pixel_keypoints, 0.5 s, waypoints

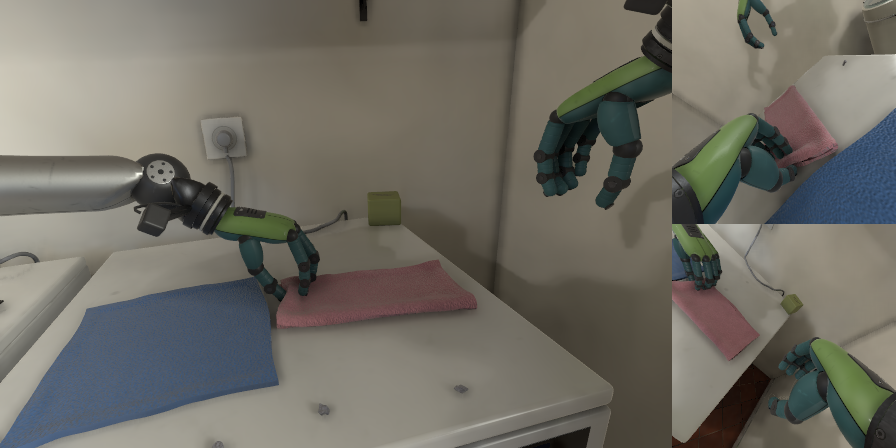R 266 -38 401, 5 94 33, -37 -29 88, 42, tips 15 18 124, 21 76 125, 4 75 125, -13 76 122, -27 78 109. L -61 90 513, 33 89 33, -94 33 3, 16, tips 15 -30 125, 21 -60 126, 4 -62 125, -13 -62 122, -28 -64 109. Camera 269, -6 -94 -33

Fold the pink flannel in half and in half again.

R760271500767456506716440496t500500500i500500499m500499500r500500500l499499500 L421484502452600501465592501t500490500i500513499m500511500r500510500l500511500
